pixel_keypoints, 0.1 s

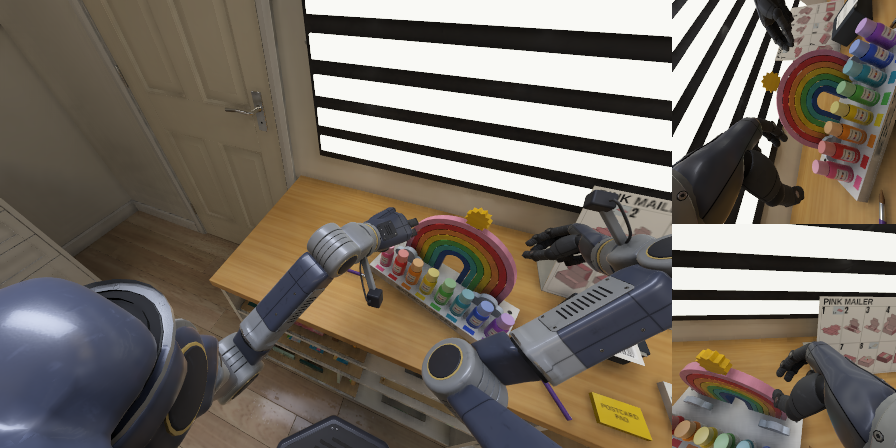R 403 55 527, -38 33 86, 73 -47 50, 19, tips 16 32 122, 23 66 125, 6 67 124, -10 40 65, -22 39 59. L 129 33 610, 11 12 99, -91 41 6, 71, tips 15 -4 124, 24 -89 125, 6 -89 125, -10 -40 66, -21 -39 59. Base. Camera 653, 0 -70 -72

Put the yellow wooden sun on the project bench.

R753511540678544526686523537t499491502i500504501m500504501r500500501l500500501 L567516462545523476580506463t500500500i500500500m500500500r500500500l500500500 B500500500
